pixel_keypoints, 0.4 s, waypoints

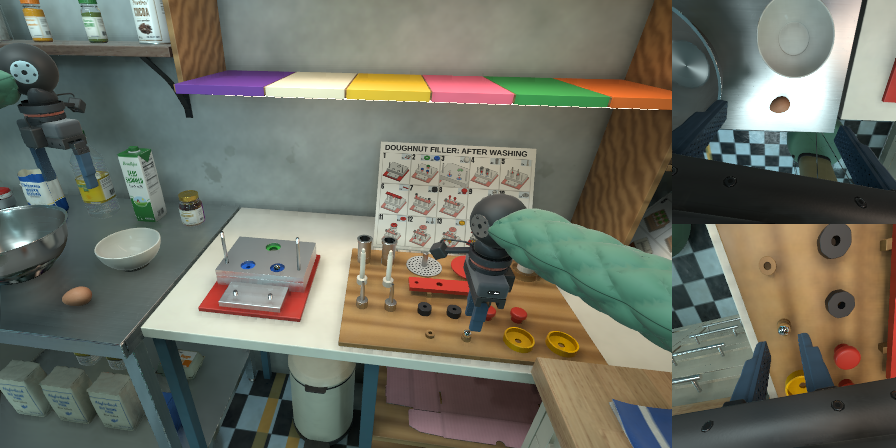R 261 177 669, -1 87 48, 14 -48 87, 30. L -556 -95 736, -1 87 49, 95 16 -28, 110. Base. Camera 551, 1 -87 -49

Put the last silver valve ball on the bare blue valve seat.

R644585528634674522629642528 L212344500
